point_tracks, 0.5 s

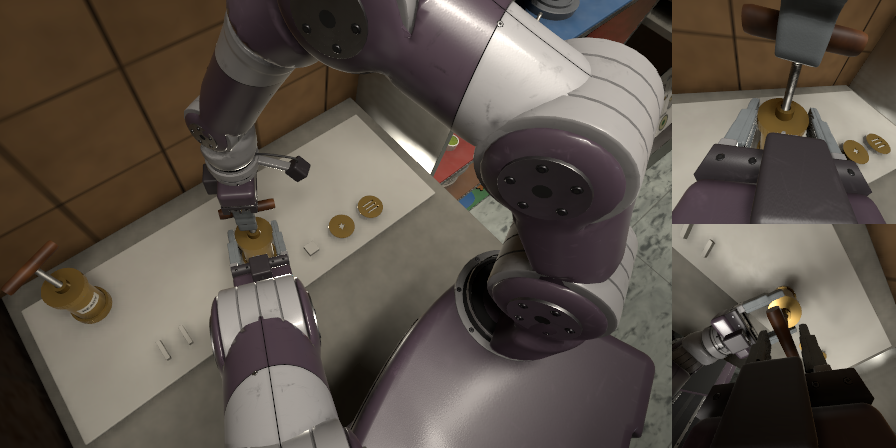R -144 -23 687, -5 45 89, -11 -89 44, 42. L -149 19 770, -28 -76 59, 96 -22 17, 67. Base. Camera 822, 5 -46 -89
0: (234.4, 166.7, 0.580)
1: (246.5, 226.1, 0.673)
2: (245.9, 192.5, 0.700)
10: (265.0, 289.8, 0.699)
11: (276.8, 228.2, 0.777)
12: (229.0, 238.9, 0.762)
base: (0.000, 0.000, 0.000)

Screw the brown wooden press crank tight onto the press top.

0: (232.9, 160.4, 0.569)
1: (247.5, 221.6, 0.662)
2: (242.9, 188.2, 0.689)
10: (265.0, 290.0, 0.700)
11: (281.8, 227.3, 0.780)
12: (223.7, 240.4, 0.762)
